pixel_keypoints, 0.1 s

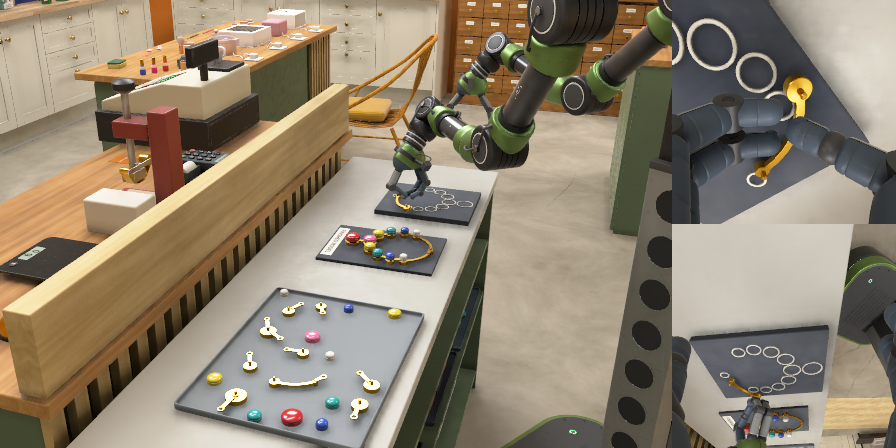R 392 -296 2174, -8 98 17, 95 13 -30, 126, tips 0 -75 146, 12 74 147, -12 74 147. L 193 -70 1977, 0 91 41, -89 19 -41, 2, tips 0 10 129, 12 -9 130, -12 -9 130. Base. Camera 1608, 0 -91 -41

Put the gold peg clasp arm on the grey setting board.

R634289500 L570401494562466493576461497t500513500i500488500m500487500 B500500500
